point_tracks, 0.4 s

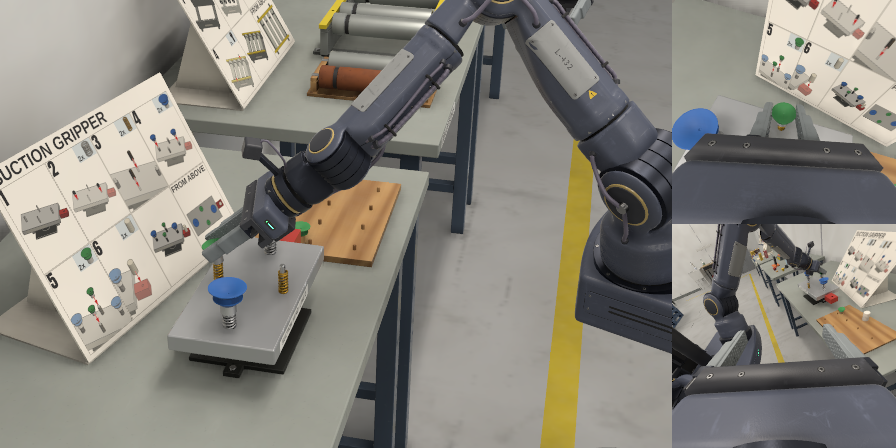R 347 -348 1907, -43 65 -62, -85 -7 52, 110. L -172 30 1579, -78 53 32, 0 -51 86, 32. Camera 951, 1 -87 -49
0: (560.8, -17.7, 1.982)
1: (575.9, 18.1, 1.873)
2: (503.5, 19.6, 1.941)
10: (278.7, 198.0, 1.541)
11: (215.1, 234.4, 1.601)
12: (211.5, 253.9, 1.556)

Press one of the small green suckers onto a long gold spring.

0: (561.0, -17.6, 1.982)
1: (576.0, 18.2, 1.874)
2: (503.7, 19.7, 1.941)
10: (277.9, 204.3, 1.545)
11: (213.8, 243.2, 1.599)
12: (211.2, 257.4, 1.566)
